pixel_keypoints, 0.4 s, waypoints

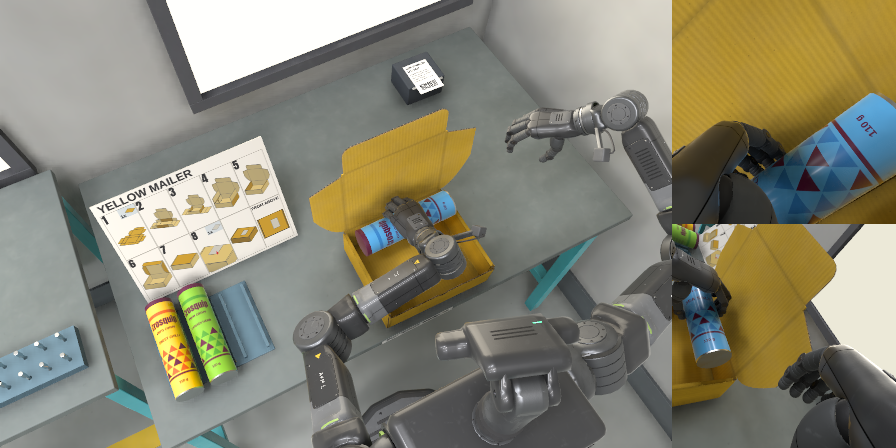R 427 -160 1244, -13 42 90, -94 -34 3, 60, tips 15 9 124, 21 84 125, 4 84 126, -12 85 122, -28 87 109. L 169 -4 1339, -13 15 98, 41 91 -8, 60, tips 16 -9 125, 21 -84 125, 4 -85 125, -12 -85 122, -27 -82 109. Base. Camera 2112, -4 -47 -88

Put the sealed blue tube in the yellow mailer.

R715345500704400500673383500t500500500i500500500m500499500r500500500 L582493533575521531564485530t500469495i500518498m500509499r500504500l500501500 B500500500
